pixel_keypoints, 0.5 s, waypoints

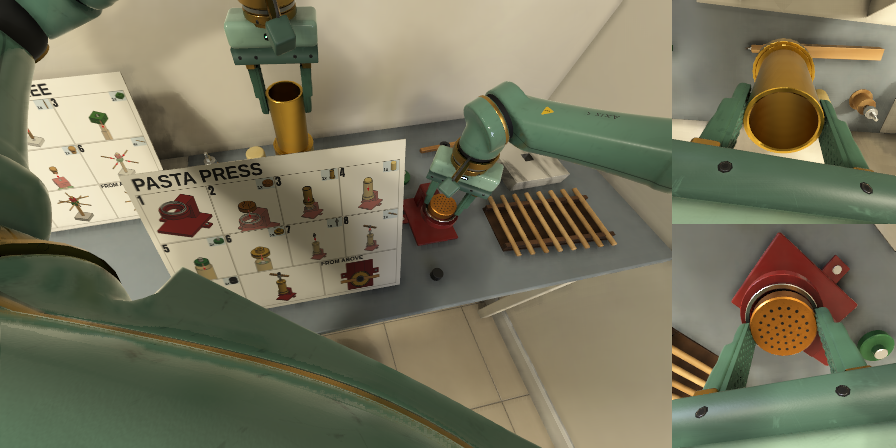R 227 -44 552, 0 51 86, -89 -39 23, 55. L -80 -195 425, 0 51 86, -100 5 -3, 58. Base. Camera 549, 0 -51 -86

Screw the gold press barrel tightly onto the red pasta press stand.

R630411509621478510591461505 L433184493429318495471317494 B500500500
